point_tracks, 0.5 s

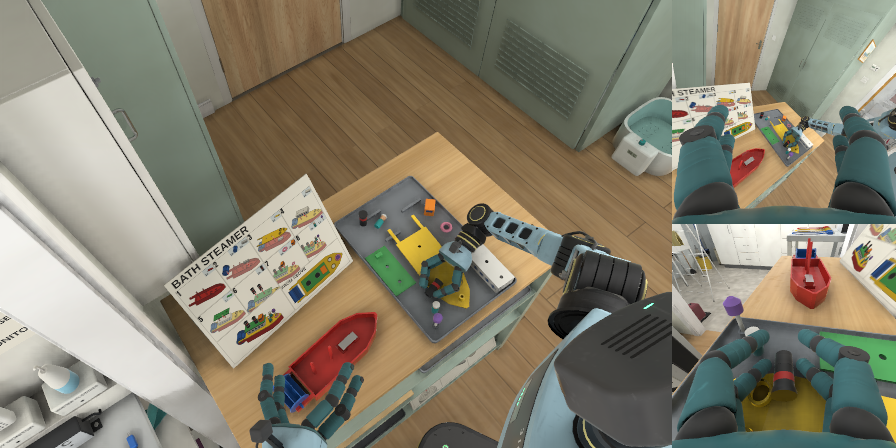R 245 164 1295, -61 79 1, -72 -56 40, 29, tips 19 -23 131, 19 22 131, -19 22 131, -19 -22 131. L -37 227 743, 21 -73 65, 89 -12 -43, 112, tips 19 66 131, 19 -66 131, -19 -66 131, -19 66 131. Base. Camera 1241, -6 -53 -85
0: (459.1, 250.1, 1.294)
1: (438.1, 292.9, 1.285)
2: (422.9, 281.2, 1.305)
3: (0.019, -0.023, 0.131)
4: (0.019, 0.022, 0.131)
5: (-0.019, 0.022, 0.131)
6: (-0.019, -0.022, 0.131)
10: (287.6, 460.9, 0.665)
11: (350.4, 377.1, 0.715)
12: (272.4, 376.4, 0.772)
13: (0.019, 0.066, 0.131)
14: (0.019, -0.066, 0.131)
15: (-0.019, -0.066, 0.131)
16: (-0.019, 0.066, 0.131)
base: (0.000, 0.000, 0.000)

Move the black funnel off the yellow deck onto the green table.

0: (459.1, 250.2, 1.295)
1: (436.7, 291.9, 1.288)
2: (424.4, 282.4, 1.304)
3: (0.019, -0.018, 0.131)
4: (0.019, 0.017, 0.131)
5: (-0.019, 0.016, 0.131)
6: (-0.019, -0.018, 0.131)
10: (287.7, 460.9, 0.665)
11: (350.5, 377.0, 0.715)
12: (272.5, 376.3, 0.772)
